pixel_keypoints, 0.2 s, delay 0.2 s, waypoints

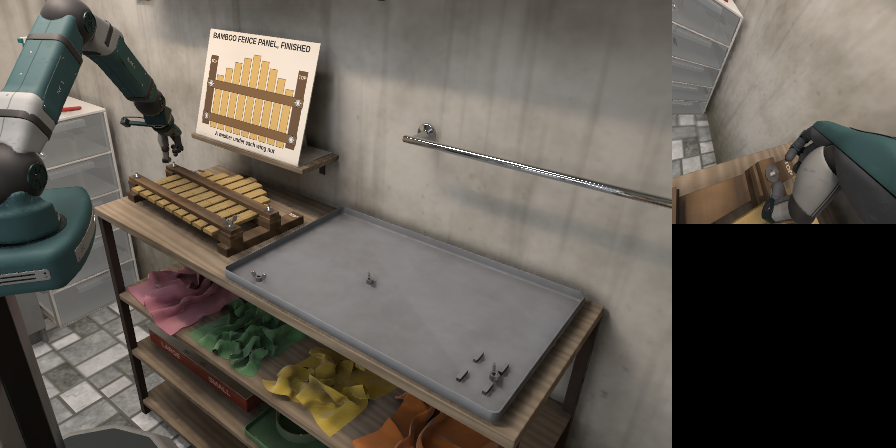R -488 -191 1595, 0 89 46, 15 -46 88, 21, tips 17 22 107, 17 71 108, 6 44 74. Base. Camera 650, 0 -89 -46

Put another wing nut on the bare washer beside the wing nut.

R329334485331398482338389488t500500500i501500500m500500499 B500500500
